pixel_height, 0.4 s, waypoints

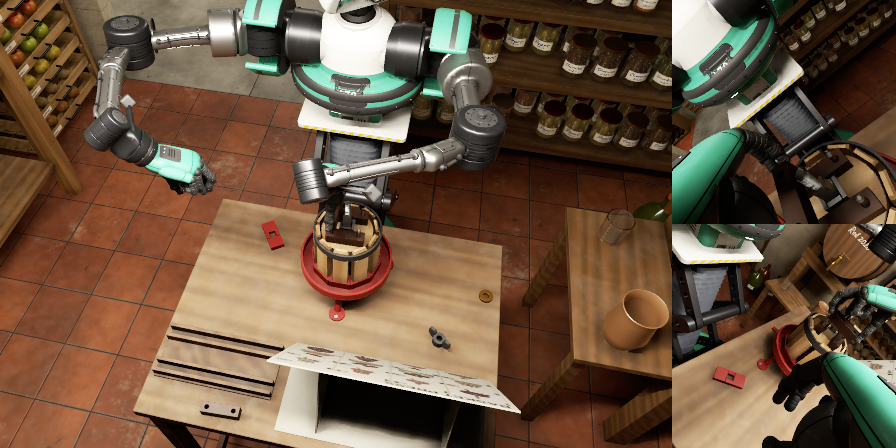R -300 874 732, 0 100 1, 99 0 14, 31, tips 15 24 125, 24 70 126, 7 70 125, -10 40 66, -21 39 60. L -3 878 687, 0 100 1, -22 1 -98, 76, tips 15 2 126, 24 -89 125, 6 -89 125, -10 -42 56, -22 -42 51. Base. Camera 1146, 0 81 59, 100 0 0

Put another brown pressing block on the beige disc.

R190187272500500500501t500500500i500500500m500500500r500500500l500500500 L333205267500497501485t500485501i499508500m500508500r500499499l501500500 B500500500
